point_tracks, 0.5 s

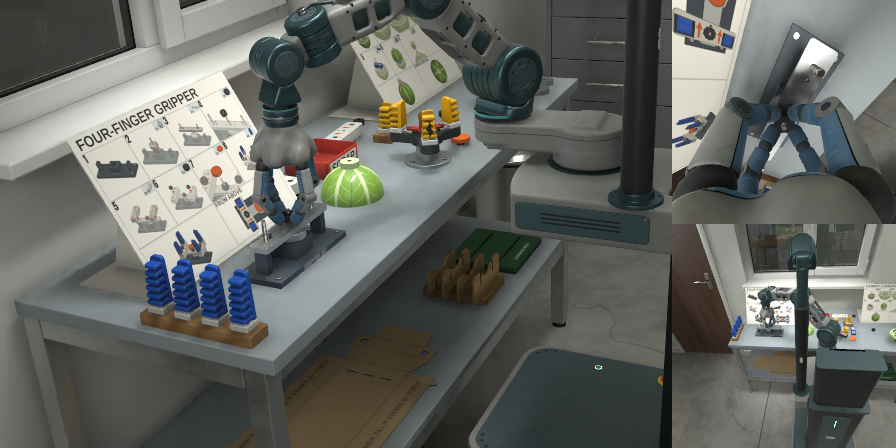R -82 -20 1627, 5 92 40, 67 26 -70, 20, tips 0 -18 156, 19 0 156, 0 21 156, -19 0 157. Base. Camera 706, -9 -91 -40
0: (281.8, 144.1, 1.579)
1: (279.5, 208.1, 1.641)
2: (294.4, 214.1, 1.613)
3: (0.000, -0.018, 0.156)
4: (0.019, 0.000, 0.156)
5: (0.000, 0.021, 0.156)
6: (-0.019, 0.000, 0.157)
base: (0.000, 0.000, 0.000)

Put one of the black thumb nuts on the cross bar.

0: (281.4, 146.1, 1.577)
1: (290.9, 209.5, 1.637)
2: (284.7, 215.4, 1.617)
3: (0.000, 0.007, 0.141)
4: (-0.020, 0.002, 0.127)
5: (0.000, -0.020, 0.124)
6: (0.021, 0.002, 0.126)
